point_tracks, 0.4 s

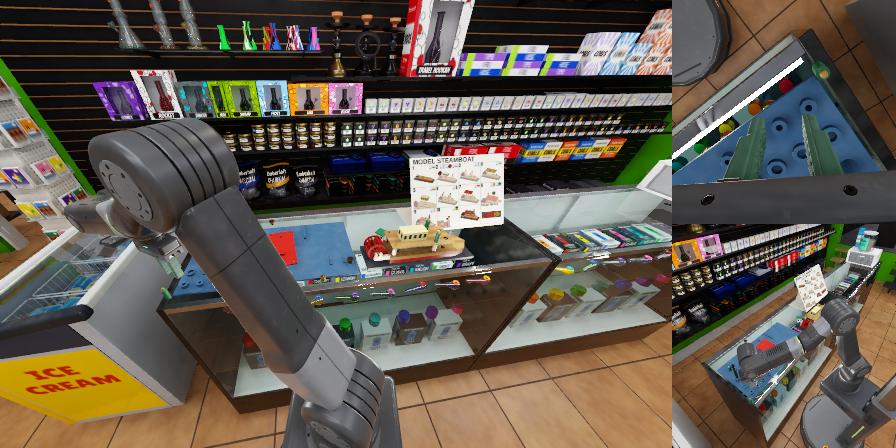R -451 130 621, 0 82 57, -92 -22 32, 30. Head 4 36. Camera 579, 0 -81 -59
0: (152.1, 235.8, 0.553)
1: (178.5, 272.6, 0.613)
2: (166.1, 267.3, 0.629)
head: (0.069, 0.628)

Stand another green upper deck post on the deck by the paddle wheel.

0: (132.9, 247.9, 0.560)
1: (161.9, 282.4, 0.622)
2: (149.5, 277.2, 0.637)
head: (0.071, 0.628)
